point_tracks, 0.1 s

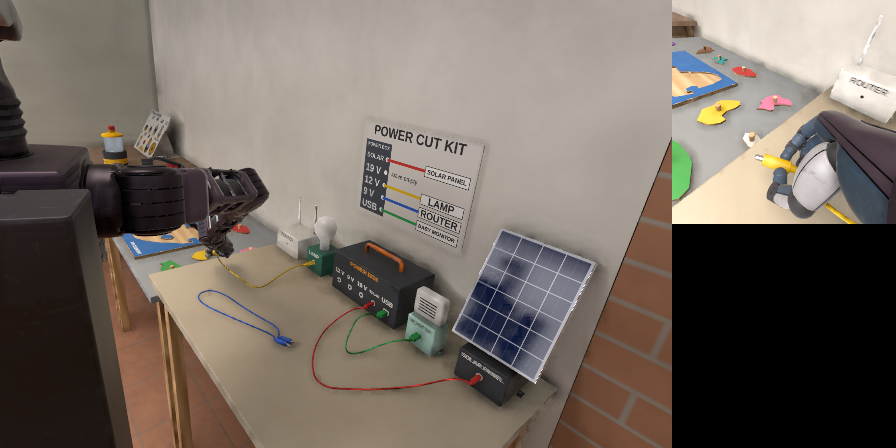R -399 103 1246, -51 67 54, 52 -26 81, 3, tips 14 28 90, 15 49 92, 6 37 56, -8 34 50, -18 34 45. Base. Camera 639, 8 -92 -37
0: (225.6, 230.3, 1.181)
1: (209.7, 255.7, 1.237)
2: (215.2, 253.4, 1.255)
3: (0.014, 0.028, 0.090)
4: (0.015, 0.049, 0.092)
5: (0.006, 0.037, 0.056)
6: (-0.008, 0.034, 0.050)
7: (-0.018, 0.034, 0.045)
base: (0.000, 0.000, 0.000)

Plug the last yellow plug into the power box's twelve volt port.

0: (225.6, 228.8, 1.180)
1: (210.0, 254.2, 1.236)
2: (214.8, 252.2, 1.252)
3: (0.015, 0.031, 0.089)
4: (0.016, 0.045, 0.091)
6: (-0.008, 0.035, 0.050)
